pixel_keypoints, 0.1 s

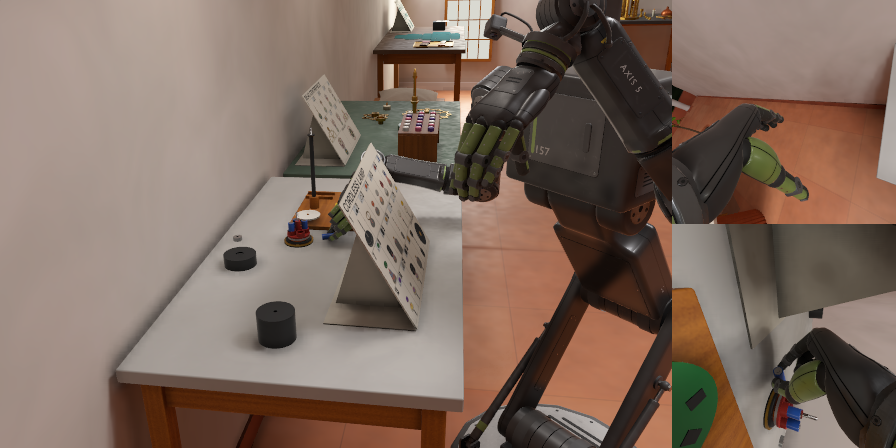R -10 27 1665, -68 71 20, 14 39 -91, 5, tips 15 32 124, 16 59 126, 7 44 69, -10 40 61, -21 40 55. L 198 -60 811, 4 92 40, 82 -26 52, 96, tips 15 12 123, 21 -106 124, 4 -106 125, -13 -107 122, -28 -104 102. Base. Camera 708, -3 -92 -40

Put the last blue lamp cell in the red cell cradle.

R527457497495504495495508499t501505499i501495499m500500500r500500501l500500501 L660287500 B500500500
